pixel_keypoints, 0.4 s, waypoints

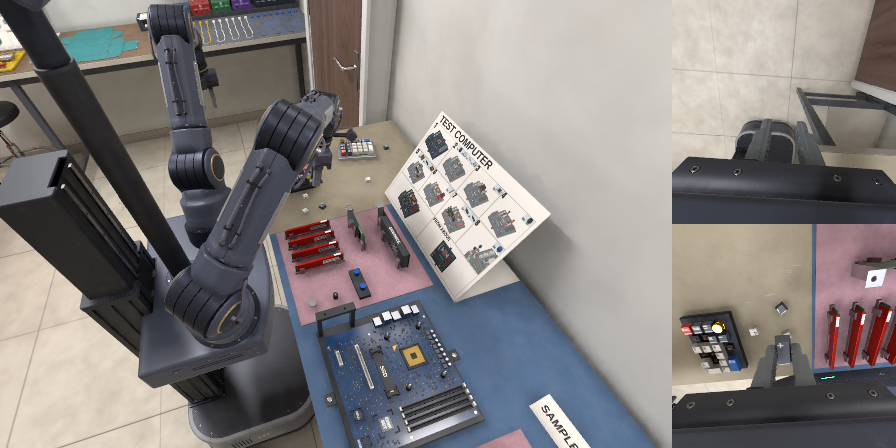R -60 -129 993, -12 70 70, 29 70 -65, 18. L -467 -439 1271, 3 67 74, 96 -23 18, 29. Base. Camera 770, -2 -67 -74

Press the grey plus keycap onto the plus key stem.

R461376596457421584459430591 L363273500 B500500500
